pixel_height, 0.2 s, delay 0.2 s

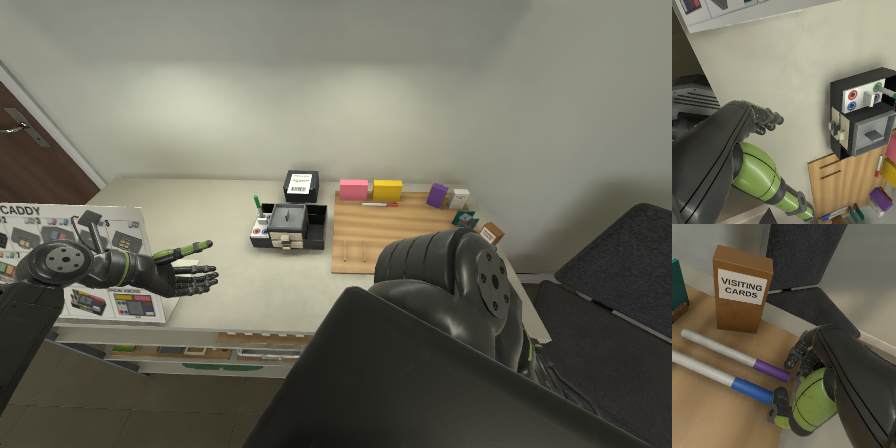R 410 616 378, 1 96 30, 100 0 -3, 13, tips 17 27 106, 18 67 108, 6 43 74, -10 40 66, -21 39 60. L -283 442 304, 84 24 48, 30 -95 -4, 96, tips 15 12 123, 21 -106 124, 4 -106 125, -13 -107 122, -28 -104 102. Base. Head -58 47. Camera 621, 0 73 68, 100 0 0

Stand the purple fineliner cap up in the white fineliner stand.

R472269004500500500501t500500500i500500500m500500500r500501500l500500499 L208258179500500500500t500500500i500500500m500500500 B500500500
